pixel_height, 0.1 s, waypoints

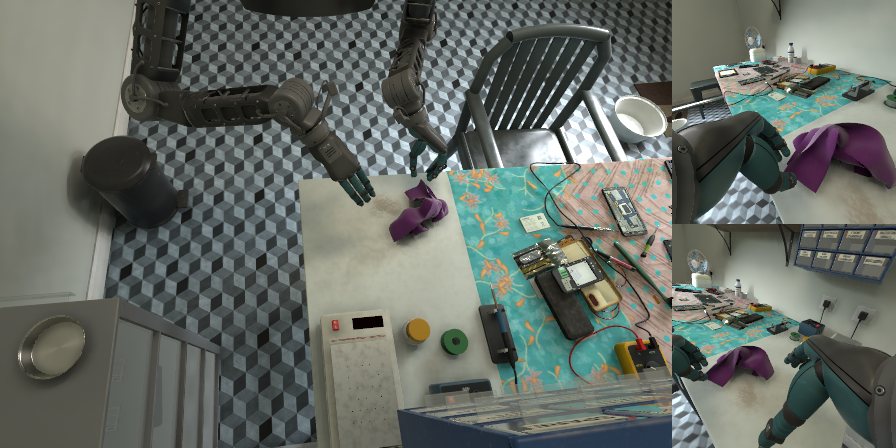R 95 722 439, 39 92 9, 51 -13 -85, 96, tips 15 -12 123, 21 104 125, 4 106 125, -12 107 122. L 281 811 509, -8 87 -48, -98 1 17, 25, tips 15 -27 125, 21 -67 125, 4 -67 125, -12 -68 122. Base. Camera 859, 6 91 40, 100 -7 0

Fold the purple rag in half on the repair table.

R355176137500501500500t500500500i500502500m500500501r500500500 L421174045500500500499t500499500i500499500m500500500 B500500500
